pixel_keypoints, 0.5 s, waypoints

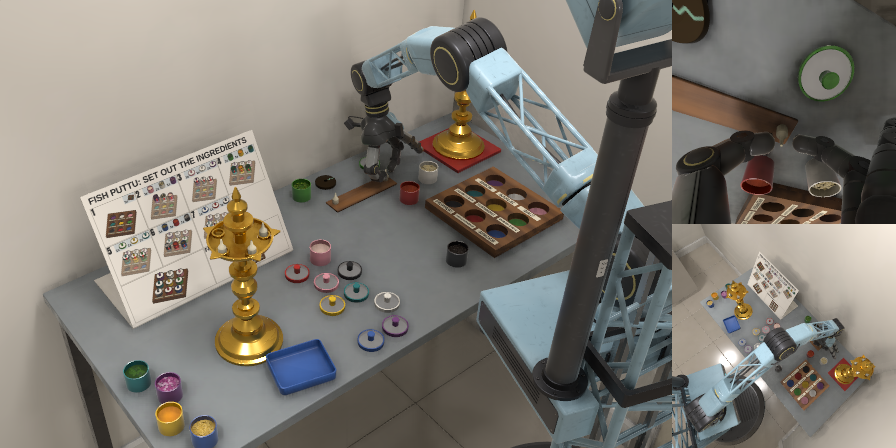R 135 -133 2170, 17 84 52, 54 -52 66, 21, tips 0 -23 158, 30 125 157, 0 21 160, -30 124 157. Base. Camera 1284, 0 -78 -63

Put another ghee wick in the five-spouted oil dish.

R543366502547430504552422499t500507500i500500500m500491500r500499501 B500500500
